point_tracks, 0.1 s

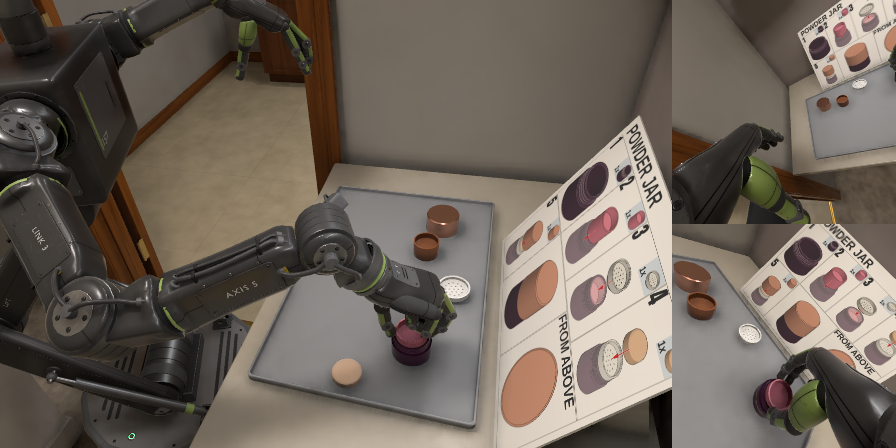R 106 145 708, 8 77 63, 99 -13 2, 40, tips 16 19 125, 24 73 126, 6 74 125, -10 43 56, -22 42 51. L -111 -272 888, 7 77 63, -99 11 -3, 96, tips 15 12 123, 21 -106 124, 4 -106 125, -13 -107 122, -28 -104 102. Camera 624, -7 -77 -63
0: (411.4, 264.5, 0.633)
1: (389.5, 328.4, 0.708)
2: (431.1, 322.9, 0.709)
3: (0.016, 0.019, 0.125)
4: (0.024, 0.073, 0.126)
5: (0.006, 0.074, 0.125)
6: (-0.010, 0.043, 0.056)
7: (-0.022, 0.042, 0.051)
10: (261.3, -2.0, 0.812)
11: (239.7, 72.8, 0.886)
12: (304.9, 66.1, 0.889)
13: (0.015, 0.012, 0.123)
14: (0.021, -0.106, 0.124)
15: (0.004, -0.106, 0.125)
16: (-0.013, -0.107, 0.122)
17: (-0.028, -0.104, 0.102)

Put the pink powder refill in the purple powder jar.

0: (411.1, 261.6, 0.629)
1: (386.5, 326.5, 0.704)
2: (433.4, 320.2, 0.706)
3: (0.016, 0.015, 0.125)
4: (0.024, 0.078, 0.126)
5: (0.006, 0.079, 0.125)
6: (-0.011, 0.042, 0.056)
7: (-0.021, 0.041, 0.052)
10: (261.2, -2.0, 0.812)
11: (239.6, 72.9, 0.886)
12: (304.9, 66.1, 0.889)
